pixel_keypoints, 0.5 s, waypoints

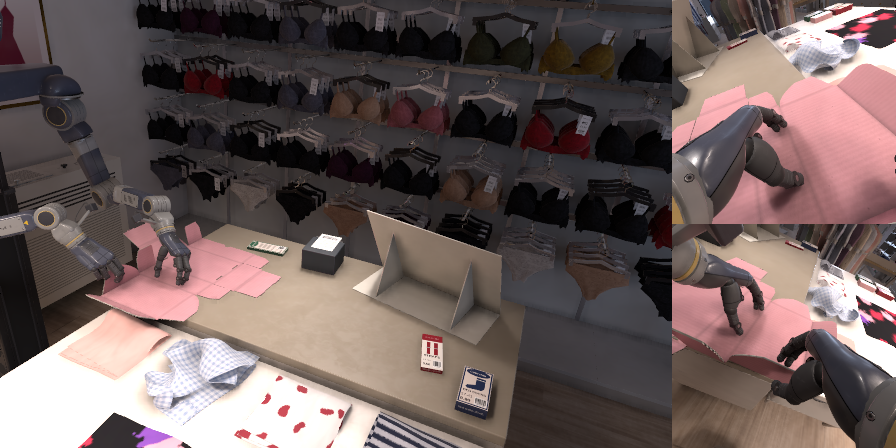R -667 152 1412, 6 76 65, 90 24 -37, 30, tips 15 25 124, 23 69 125, 6 69 125, -10 40 66, -22 39 59. L -522 166 1481, -19 98 6, -90 -20 39, 79, tips 15 0 125, 24 -93 126, 6 -94 125, -10 -40 66, -22 -39 60. Base. Camera 820, 7 -91 -41

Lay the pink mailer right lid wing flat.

R253524507259562511278573502t500482500i500518500m500518500r500500500l501500500 L340524501323574500345584503t497498500i500500500m500500501r500500500l500500500 B500500500
